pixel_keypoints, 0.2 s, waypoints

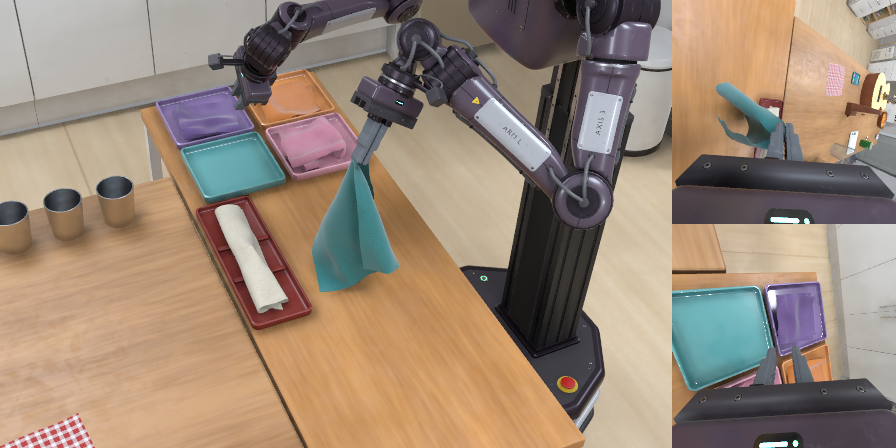R -198 -257 2079, -35 35 87, -23 -93 29, 22. L 42 -113 1674, -44 87 21, -71 -20 -67, 2. Base. Camera 1339, 3 -74 -67

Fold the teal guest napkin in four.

R419269500 L547280508506371508518378509 B500500500
